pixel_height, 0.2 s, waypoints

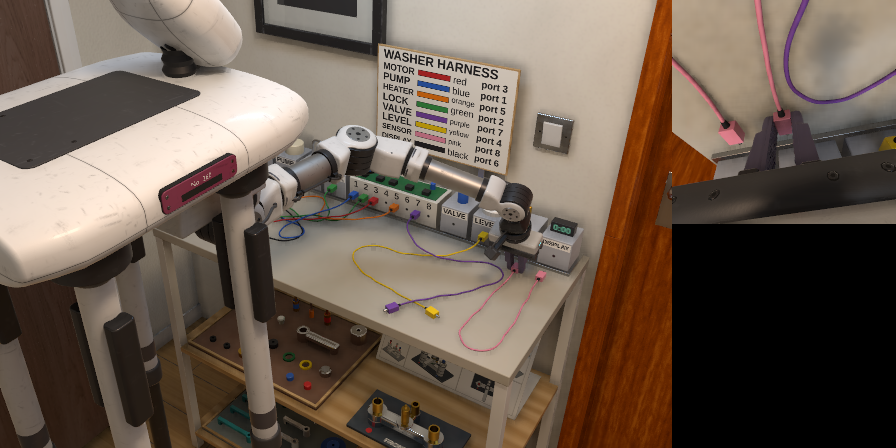R 414 948 1347, 19 94 28, -82 0 57, 17. Base. Camera 965, -1 52 85, 100 1 0

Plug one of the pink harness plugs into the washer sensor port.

R516261027500500500483
